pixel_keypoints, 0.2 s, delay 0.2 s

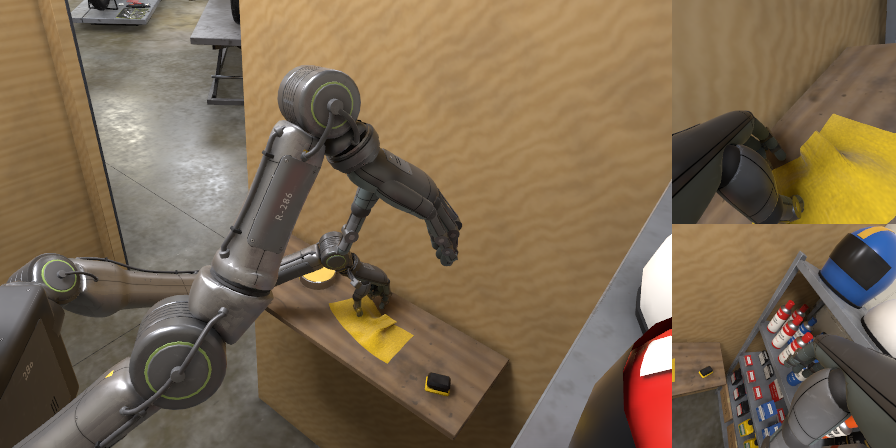R 79 28 733, -6 81 59, 99 -1 11, 114, tips 18 -13 147, 25 124 148, 5 125 149, -15 125 145, -33 123 122. L 99 236 1477, -3 85 52, -89 22 -41, 34, tips 18 -20 148, 18 -92 149, 7 -52 89, -11 -47 78, -25 -46 71. Camera 1081, 6 -81 -59

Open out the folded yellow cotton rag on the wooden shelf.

R567419498 L537577506527632507541625504t500500500i500501500m500500500r499500500l500500500
